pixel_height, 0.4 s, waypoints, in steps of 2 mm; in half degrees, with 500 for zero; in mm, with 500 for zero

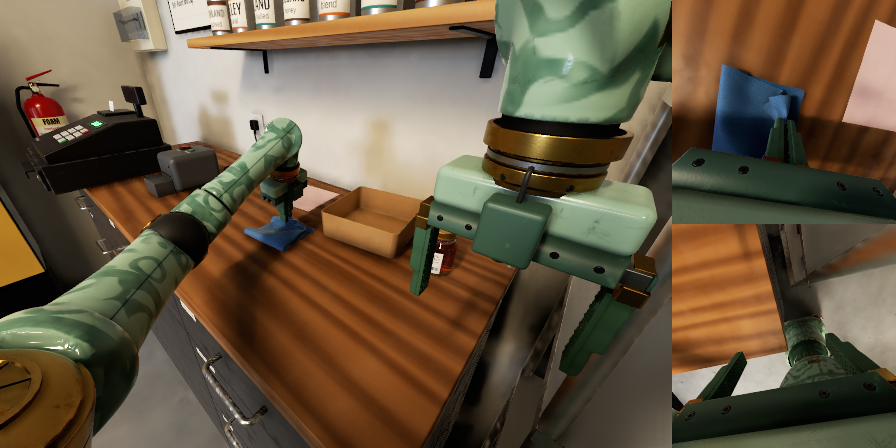R 127 181 171, 0 100 0, 74 0 -67, 110. L -129 333 640, -9 97 21, 58 -12 80, 3. Camera 1270, 0 49 87, 100 0 0

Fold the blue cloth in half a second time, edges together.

R485311545500500500500 L269205492500500500497
